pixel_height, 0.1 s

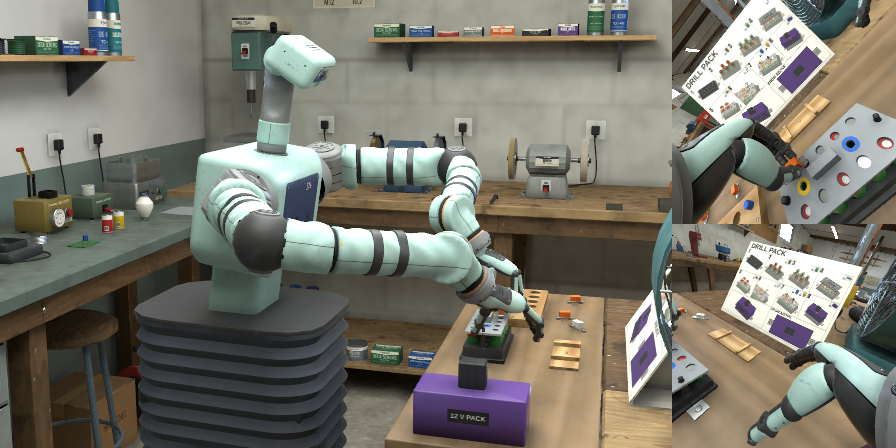R 282 444 1405, 7 86 50, 99 0 -14, 81, tips 13 -10 103, 18 89 104, 3 90 105. L 321 466 1633, 4 100 -4, -96 5 29, 6, tips 13 -28 104, 19 -47 105, 4 -47 105. Base. Camera 542, 0 18 98, 100 0 0

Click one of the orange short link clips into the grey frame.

R505330098 L502306074500500500494t503481492i498512495m500508496 B500500500
